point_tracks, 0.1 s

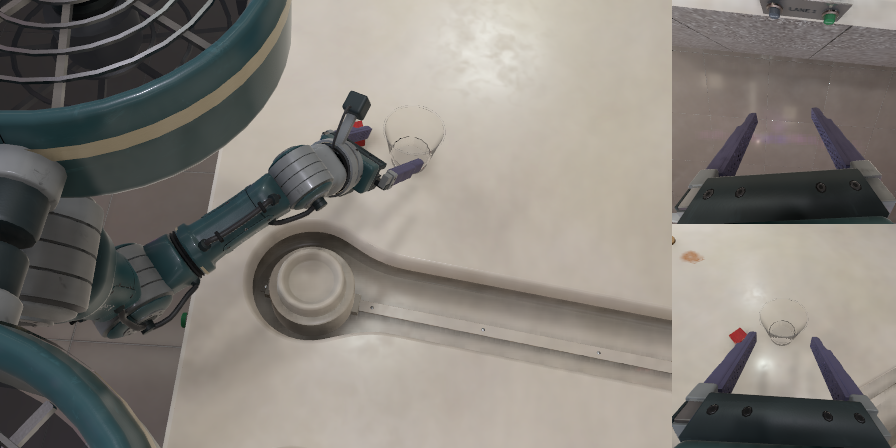R 75 -106 888, 50 -24 83, 77 55 -31, 80. L -397 1 865, 13 49 86, 11 86 -50, 80. Camera 829, -1 -49 -87
0: (346.9, 161.4, 0.788)
1: (360.4, 130.5, 0.903)
2: (417.0, 166.8, 0.872)
10: (-5.4, 175.3, 0.761)
11: (42.5, 255.6, 0.840)
12: (51.2, 193.4, 0.890)

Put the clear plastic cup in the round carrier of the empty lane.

0: (346.9, 163.8, 0.792)
1: (360.3, 132.6, 0.908)
2: (416.6, 168.8, 0.877)
10: (-3.7, 176.8, 0.765)
11: (43.9, 256.6, 0.843)
12: (52.3, 194.5, 0.894)
